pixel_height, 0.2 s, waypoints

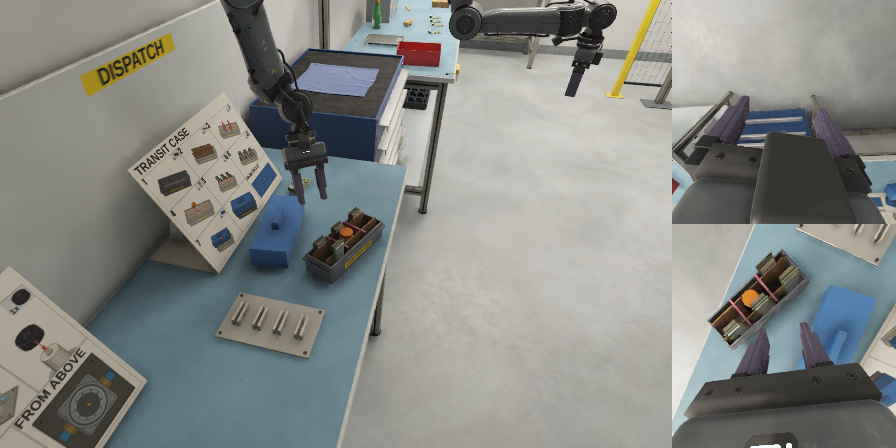R -60 574 798, 17 89 -43, -93 0 -36, 44. L 746 496 1277, 0 100 0, -50 0 -86, 94. Base. Camera 708, 0 64 77, 100 1 0

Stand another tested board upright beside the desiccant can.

R305188131524523506500 L572086211 B500500500
